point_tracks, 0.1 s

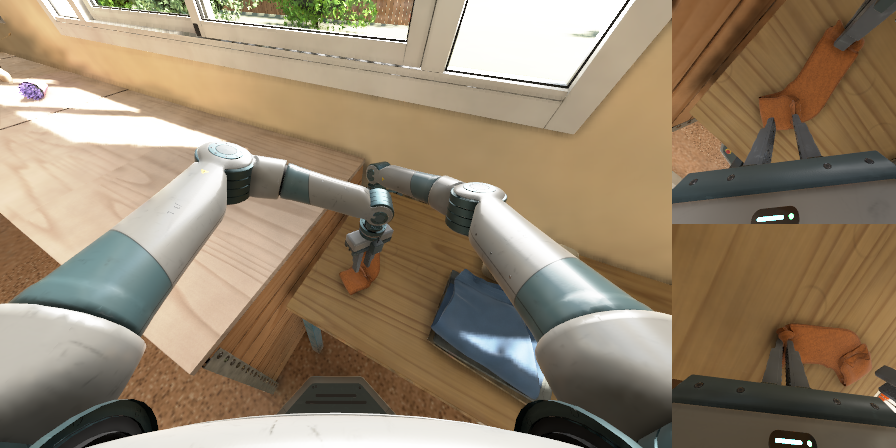R 135 44 896, -4 83 55, -11 54 -83, 7. L 83 134 730, -7 68 73, 88 -31 37, 32. Base. Head 0 49. Camera 726, 0 -66 -76
0: (372.8, 208.0, 0.830)
1: (368.7, 232.2, 0.907)
2: (368.7, 236.1, 0.885)
10: (366.8, 241.5, 0.642)
11: (367.0, 261.2, 0.740)
12: (353.6, 267.2, 0.720)
base: (0.000, 0.000, 0.000)
head: (0.001, 0.851)

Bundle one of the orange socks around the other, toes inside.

0: (372.8, 208.0, 0.830)
1: (368.7, 232.4, 0.906)
2: (368.7, 235.9, 0.886)
10: (363.6, 237.9, 0.620)
11: (365.5, 258.2, 0.718)
12: (351.6, 264.6, 0.700)
